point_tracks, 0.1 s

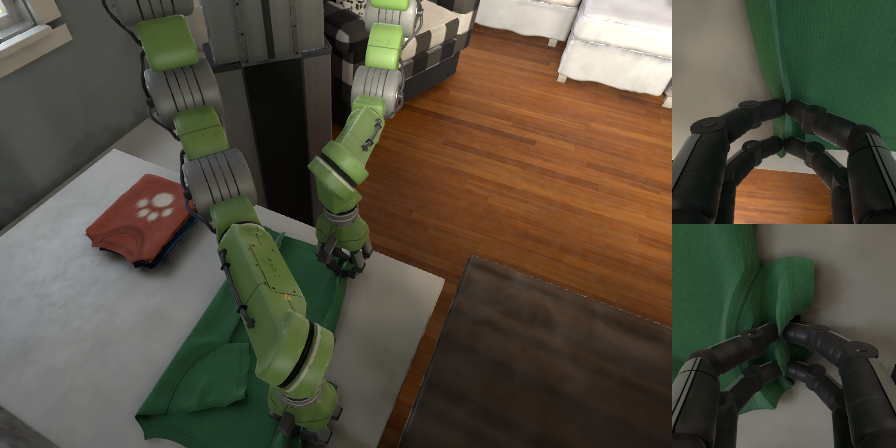R -45 309 676, 1 65 76, 91 31 -28, 0, tips 18 -9 144, 18 7 143, -18 8 144, -18 -8 144. L 18 82 857, 6 66 75, -91 -27 31, 0, tips 18 8 144, 18 -7 143, -18 -8 144, -18 8 143. Base. Camera 1490, 0 -65 -76
0: (301.2, 392.8, 0.585)
1: (300.5, 416.5, 0.679)
2: (311.8, 422.1, 0.673)
3: (0.018, -0.009, 0.144)
4: (0.018, 0.007, 0.143)
5: (-0.018, 0.008, 0.144)
6: (-0.018, -0.008, 0.144)
10: (341.2, 224.6, 0.767)
11: (339.6, 262.5, 0.860)
12: (348.8, 265.5, 0.854)
13: (0.018, 0.008, 0.144)
14: (0.018, -0.007, 0.143)
15: (-0.018, -0.008, 0.144)
16: (-0.018, 0.008, 0.143)
base: (0.000, 0.000, 0.000)

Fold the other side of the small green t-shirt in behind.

0: (297.5, 389.5, 0.580)
1: (298.7, 414.6, 0.673)
2: (310.1, 420.1, 0.668)
3: (0.018, 0.009, 0.134)
4: (0.018, -0.019, 0.128)
5: (-0.018, -0.020, 0.128)
6: (-0.018, 0.020, 0.127)
10: (339.7, 223.0, 0.766)
11: (339.3, 261.5, 0.858)
12: (348.5, 264.5, 0.852)
13: (0.018, -0.010, 0.134)
14: (0.018, 0.019, 0.128)
15: (-0.018, 0.020, 0.127)
16: (-0.018, -0.020, 0.127)
